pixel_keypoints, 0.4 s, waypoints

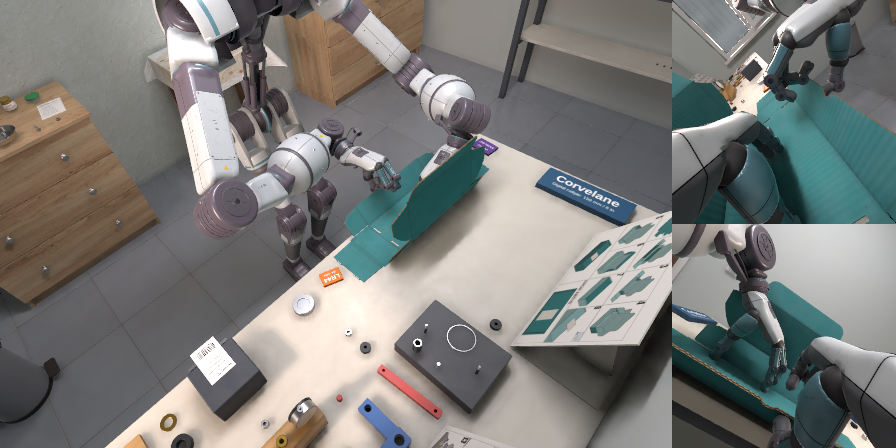R 155 -92 1176, 49 82 29, 47 3 -88, 24, tips 24 27 134, 25 87 135, 9 55 93. L 294 -72 1173, 18 71 68, 73 -56 39, 112, tips 20 6 153, 29 -124 154, 6 -127 155. Base. Camera 907, -10 -63 -77

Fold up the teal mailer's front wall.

R534399497549452493556453500t500504498i500500500m500500500 L597419509610451506585483513t502490501i501507502m500502500 B500500500
